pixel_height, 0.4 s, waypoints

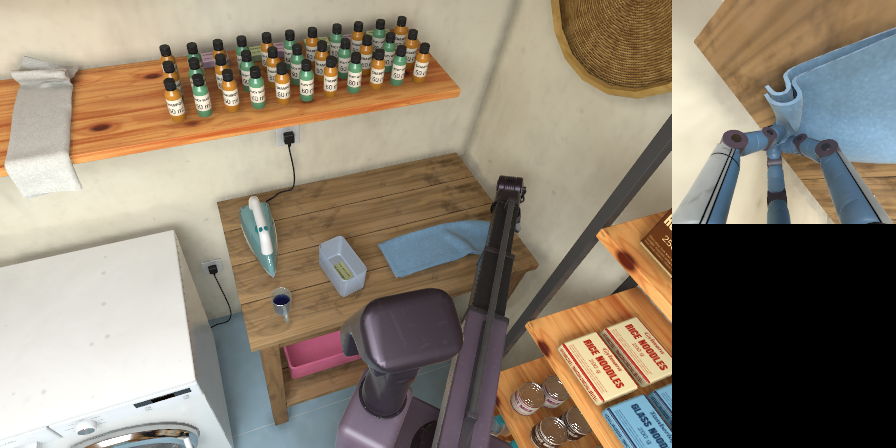R 645 1208 992, 28 95 10, -73 15 66, 8, tips 0 -7 144, -7 8 139, -17 -5 146. Camera 1250, 3 77 64, 100 -4 0

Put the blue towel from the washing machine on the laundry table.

R507229038497500509532t500528479i481477474m546489461
